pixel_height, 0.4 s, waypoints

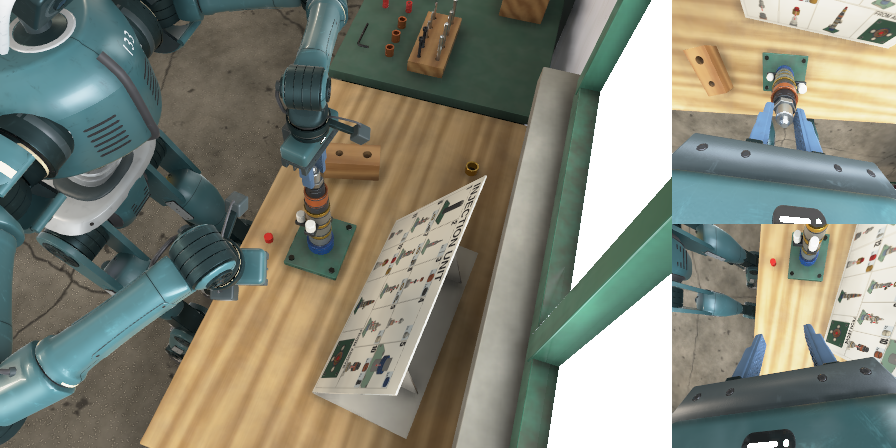R -166 743 356, 1 94 34, 100 0 -2, 54. L -57 763 561, 0 100 0, -48 0 -88, 29. Base. Camera 1032, -2 86 51, 100 2 0

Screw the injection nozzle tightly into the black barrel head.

R239273289500500500500 L313172270500401500500 B500500500
